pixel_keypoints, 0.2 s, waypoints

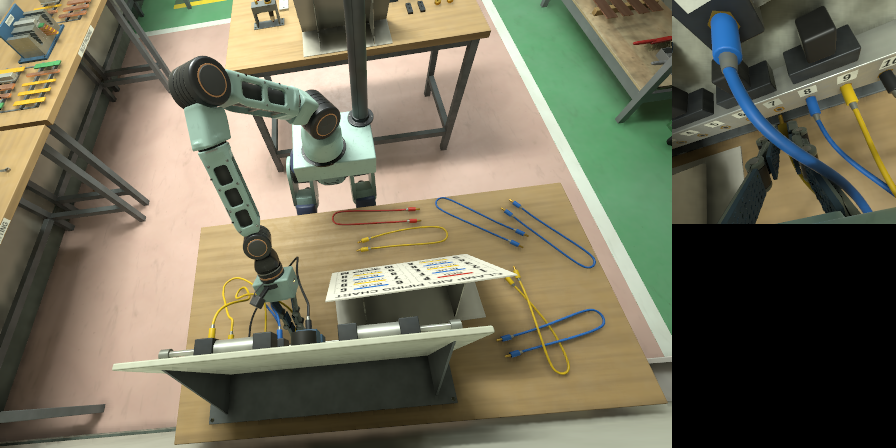R -110 286 875, 27 87 41, -96 20 21, 13. Base. Camera 967, -11 -45 -89

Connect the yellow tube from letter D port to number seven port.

R444607497463656498456658495 B500500500
